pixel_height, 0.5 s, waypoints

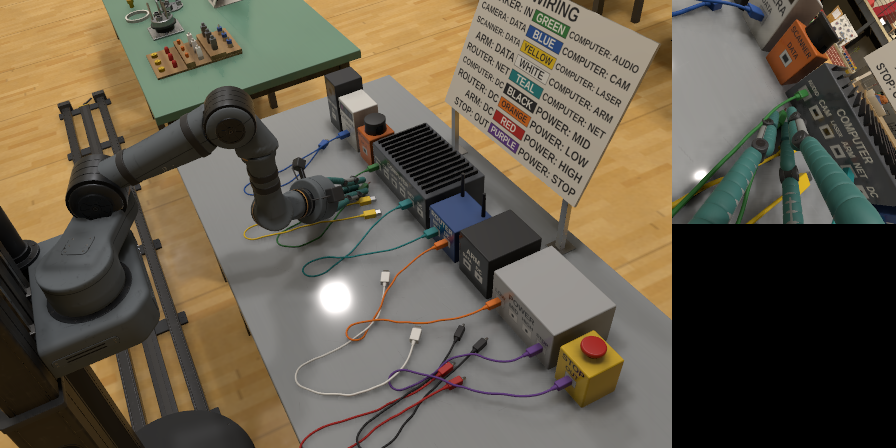R -60 943 1161, 59 42 69, 27 -91 32, 16. Base. Camera 963, -8 67 74, 99 12 0

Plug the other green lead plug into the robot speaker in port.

R354170070500500500491 B500500500
